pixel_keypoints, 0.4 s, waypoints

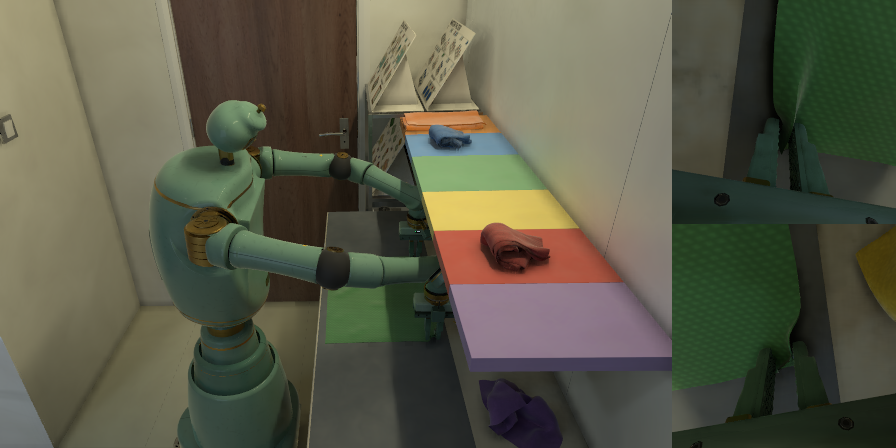R 257 292 1310, 1 87 49, 100 0 -3, 18. L 263 106 1644, 1 87 49, -100 0 2, 11. Base. Camera 1767, -3 -87 -49

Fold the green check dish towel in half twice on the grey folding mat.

R597611501587664501598664501 L578501502572548502579548502
